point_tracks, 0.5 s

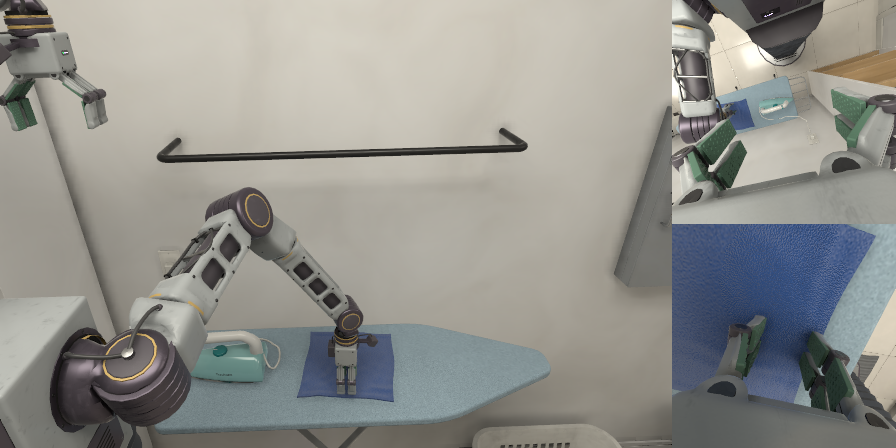R 31 436 1190, 3 90 44, -8 44 -89, 56. L -472 -168 732, 2 89 45, -100 3 -1, 112. Camera 1825, -2 -89 -45
0: (345.5, 345.4, 1.137)
1: (347.0, 368.2, 1.224)
2: (345.4, 389.1, 1.156)
10: (37.9, 50.7, 0.678)
11: (22.6, 126.6, 0.731)
12: (99.7, 124.4, 0.733)

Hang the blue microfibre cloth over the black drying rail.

0: (345.4, 347.2, 1.139)
1: (347.0, 368.6, 1.230)
2: (345.2, 391.9, 1.154)
10: (37.5, 50.6, 0.678)
11: (22.3, 126.6, 0.730)
12: (99.5, 124.4, 0.732)
